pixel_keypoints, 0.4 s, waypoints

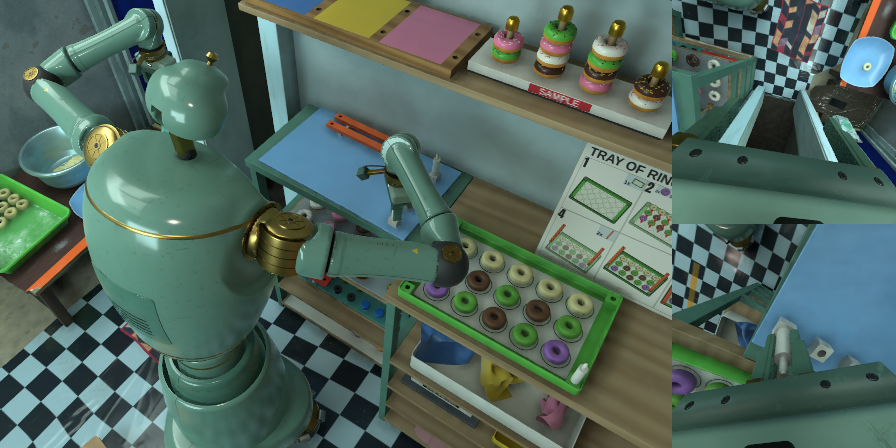R 151 -30 1384, 3 64 77, -12 -76 63, 17. L -472 -365 1535, 4 64 77, -82 -42 38, 110. Base. Camera 1105, -3 -64 -77

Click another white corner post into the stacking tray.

R561426492560483494558470490 L319248500 B500500500
